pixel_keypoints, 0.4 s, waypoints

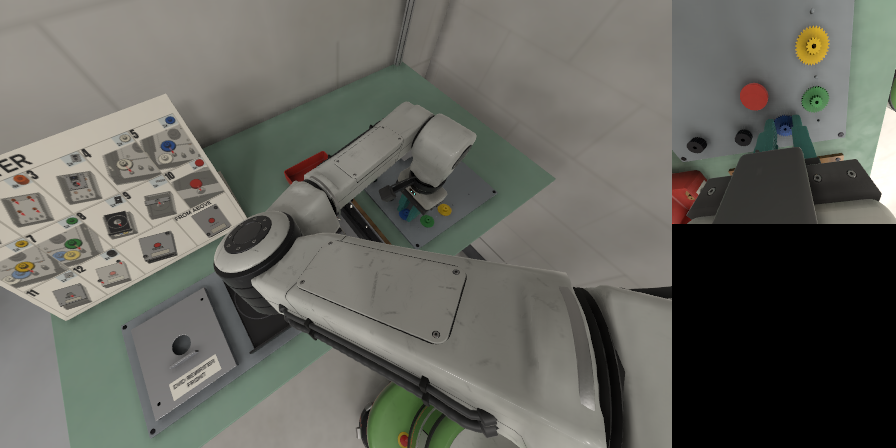R 179 -32 603, 0 44 90, 56 75 -36, 24. Base. Head -34 64. Camera 544, 0 -44 -90

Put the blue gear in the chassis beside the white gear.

R586437499567472496574486503 B500500500
